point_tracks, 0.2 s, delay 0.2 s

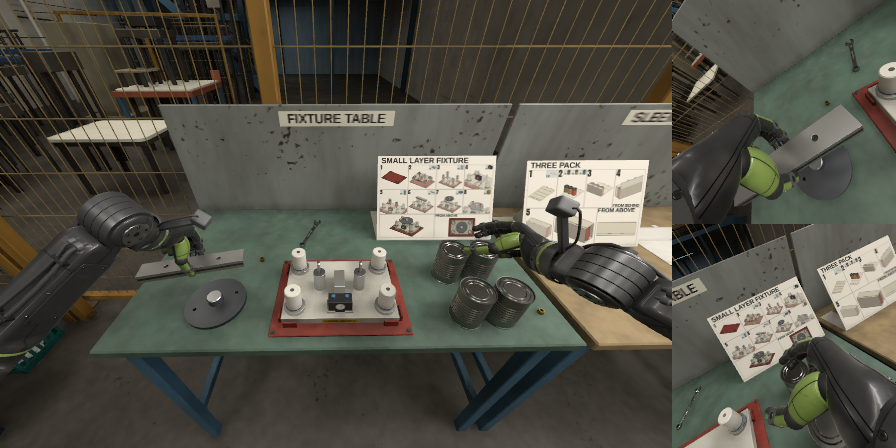R 304 36 535, -61 13 78, 67 -45 59, 63, tips 15 8 124, 24 86 125, 7 86 125, -10 40 66, -21 39 60. L -323 90 550, -1 81 59, 21 58 -79, 34, tips 16 -23 124, 24 -72 125, 6 -72 125, -10 -42 56, -22 -42 51. Base. Camera 583, 0 -80 -60
0: (542.8, 234.0, 0.441)
1: (466.6, 248.7, 0.510)
2: (479.1, 230.4, 0.559)
3: (0.015, 0.008, 0.124)
4: (0.024, 0.086, 0.125)
5: (0.007, 0.086, 0.125)
6: (-0.010, 0.040, 0.066)
7: (-0.021, 0.039, 0.060)
10: (172.0, 219.4, 0.479)
11: (189.4, 271.3, 0.529)
12: (195.4, 254.6, 0.571)
13: (0.016, -0.023, 0.124)
14: (0.024, -0.072, 0.125)
15: (0.006, -0.072, 0.125)
16: (-0.010, -0.042, 0.056)
17: (-0.022, -0.042, 0.051)
base: (0.000, 0.000, 0.000)

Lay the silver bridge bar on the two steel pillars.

0: (543.0, 234.1, 0.441)
1: (466.8, 248.8, 0.510)
2: (479.3, 230.4, 0.559)
5: (0.006, 0.086, 0.125)
7: (-0.021, 0.039, 0.059)
10: (224.4, 213.4, 0.492)
11: (236.3, 262.4, 0.547)
12: (239.2, 250.9, 0.578)
13: (0.020, -0.062, 0.108)
14: (0.022, -0.051, 0.119)
15: (0.005, -0.050, 0.117)
16: (-0.011, -0.042, 0.056)
17: (-0.021, -0.041, 0.052)
